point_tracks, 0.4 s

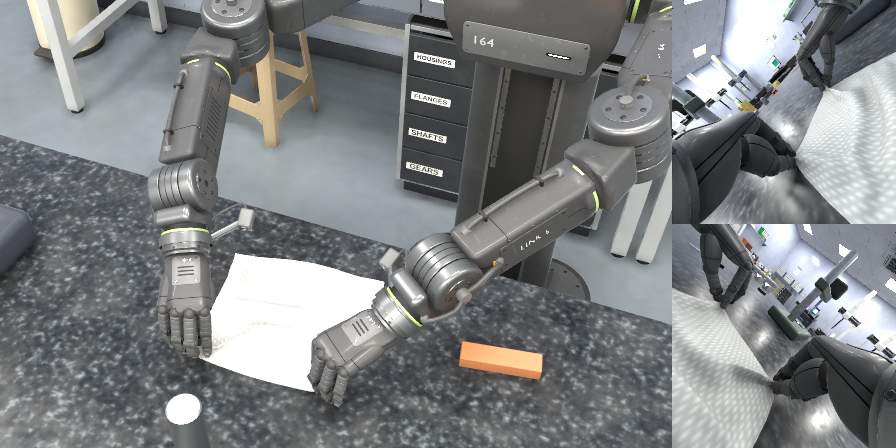R -165 153 1016, 4 91 41, 9 41 -91, 0, tips 11 34 105, 17 44 106, 2 43 106, -11 38 102, -24 40 92. L -16 192 977, -30 79 54, 84 -6 55, 0, tips 12 -35 105, 18 -43 106, 4 -39 106, -11 -38 102, -24 -40 92. Camera 836, 0 -72 -70
0: (192.1, 259.9, 0.967)
1: (203.3, 341.2, 1.026)
2: (202.4, 349.9, 1.007)
3: (0.011, 0.034, 0.105)
4: (0.017, 0.044, 0.106)
5: (0.002, 0.043, 0.106)
6: (-0.011, 0.038, 0.102)
7: (-0.024, 0.040, 0.092)
10: (352.5, 309.5, 0.912)
11: (328.9, 380.9, 0.982)
12: (314.8, 383.7, 0.971)
13: (0.012, -0.035, 0.105)
14: (0.018, -0.043, 0.106)
15: (0.004, -0.039, 0.106)
16: (-0.011, -0.038, 0.102)
17: (-0.024, -0.040, 0.092)

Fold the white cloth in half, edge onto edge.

0: (188.1, 267.6, 0.957)
1: (200.5, 332.4, 1.043)
2: (198.7, 360.8, 0.996)
3: (0.012, 0.012, 0.105)
4: (0.017, 0.066, 0.106)
5: (0.003, 0.066, 0.106)
6: (-0.011, 0.067, 0.102)
7: (-0.024, 0.068, 0.092)
10: (345.5, 315.5, 0.904)
11: (345.1, 379.5, 0.990)
12: (305.4, 391.2, 0.964)
13: (0.012, -0.012, 0.104)
14: (0.017, -0.066, 0.105)
15: (0.004, -0.063, 0.105)
16: (-0.012, -0.069, 0.104)
17: (-0.024, -0.068, 0.092)
